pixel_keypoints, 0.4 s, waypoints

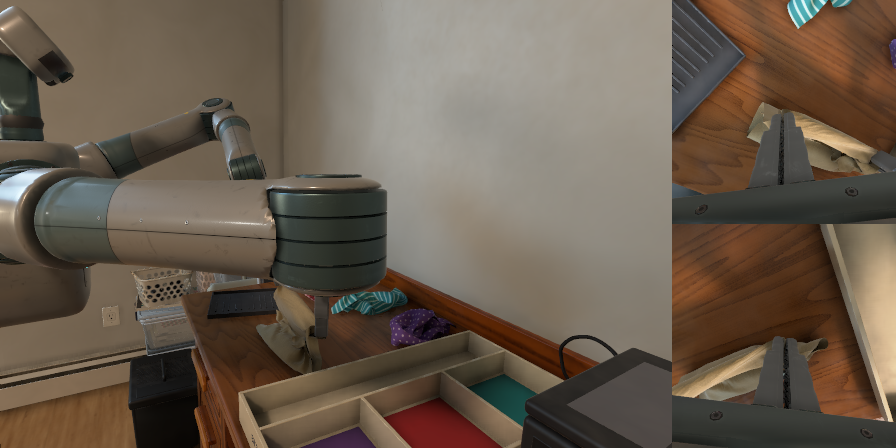R -28 206 763, -3 95 32, -6 31 -95, 3. L -131 130 909, 25 94 23, 89 -13 -44, 2. Base. Camera 423, 2 -98 -18

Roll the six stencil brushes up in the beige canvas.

R486571500485648503484661496 L429509500447580502441581499
